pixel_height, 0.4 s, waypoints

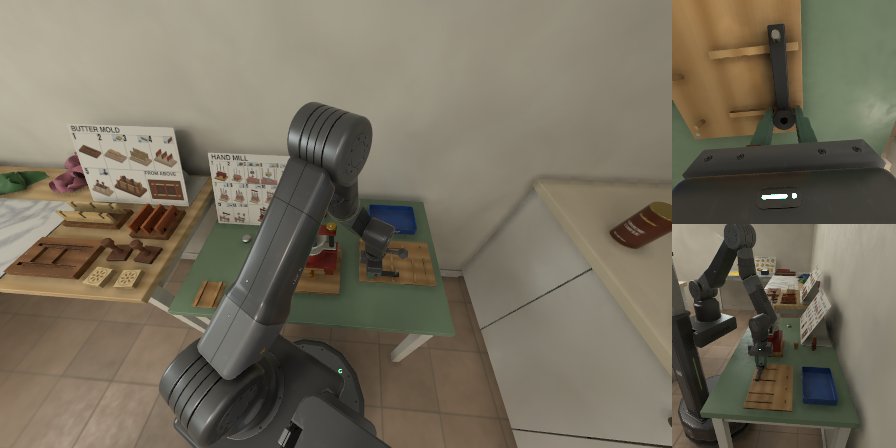R 125 746 390, 0 100 0, -8 0 -100, 29. Base. Head -61 50. Camera 775, 0 77 64, 100 0 0

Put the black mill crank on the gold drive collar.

R370269041501501500490 B500500500 E501500
